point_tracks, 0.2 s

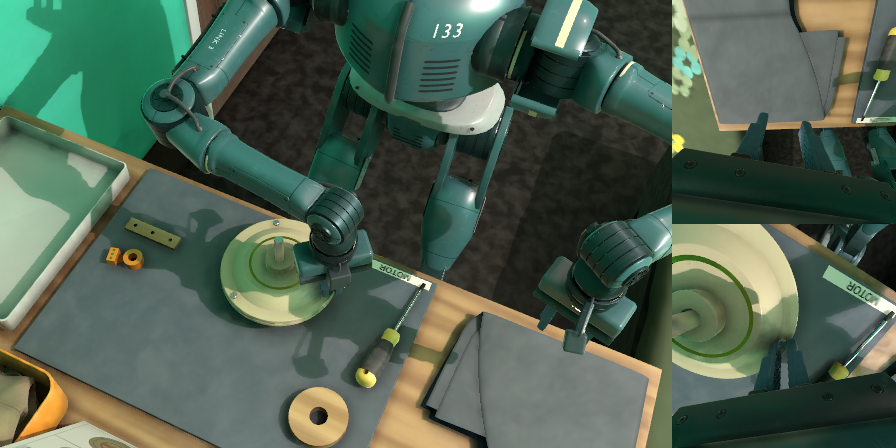R -9 100 1169, -4 53 85, 96 -20 17, 10. L 310 149 1011, -4 55 84, -77 -55 32, 40. Base. Camera 1104, 4 -55 -83
0: (332.1, 247.9, 1.067)
1: (320.6, 288.0, 1.166)
2: (338.7, 283.9, 1.171)
10: (589.3, 289.9, 0.911)
11: (541.7, 318.1, 1.021)
12: (579.8, 344.2, 1.001)
base: (0.000, 0.000, 0.000)

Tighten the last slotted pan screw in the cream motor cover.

0: (332.8, 247.7, 1.067)
1: (322.1, 288.4, 1.166)
2: (337.9, 283.1, 1.172)
